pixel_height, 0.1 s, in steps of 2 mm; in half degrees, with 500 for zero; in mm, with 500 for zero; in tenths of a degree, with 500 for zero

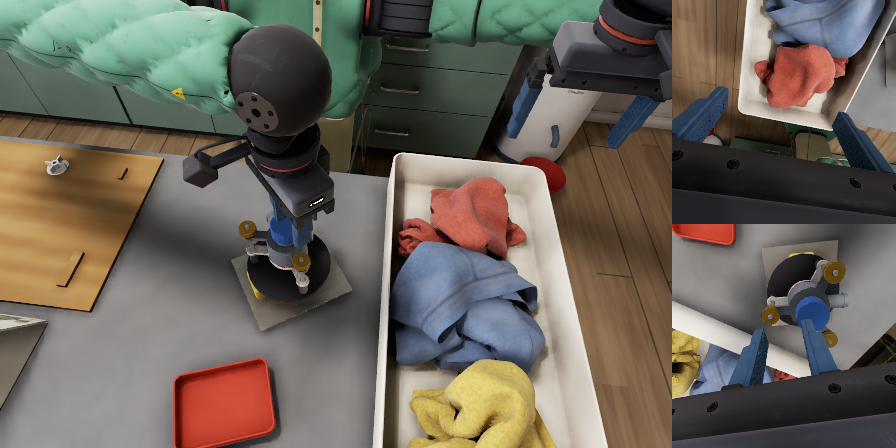R -41 427 297, 0 100 1, -57 -1 82, 36. L 287 338 379, 0 100 0, -99 0 11, 110. Base. Camera 1470, 3 82 57, 100 -3 0

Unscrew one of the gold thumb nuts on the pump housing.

R297234518499552500500 L565130566500500500500 B500500500
